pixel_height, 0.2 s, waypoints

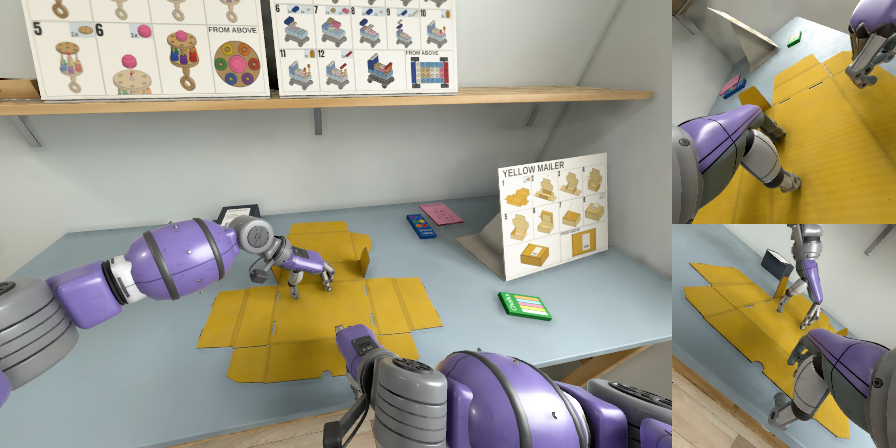R 25 467 187, -2 100 7, -30 -7 95, 31, tips 16 15 107, 16 79 108, 6 43 74, -10 40 66. L -65 462 363, -2 100 0, -94 -2 -35, 67, tips 15 -12 126, 20 -94 128, 4 -93 125, -12 -97 122. Base. Head -6 35. Camera 479, 0 58 82, 100 0 0

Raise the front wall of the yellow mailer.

R348366012500500500499t500500500i500500500m500500499r500501500 L308293004498500504508t500509500i500499499m500499501r500501500 B500500500
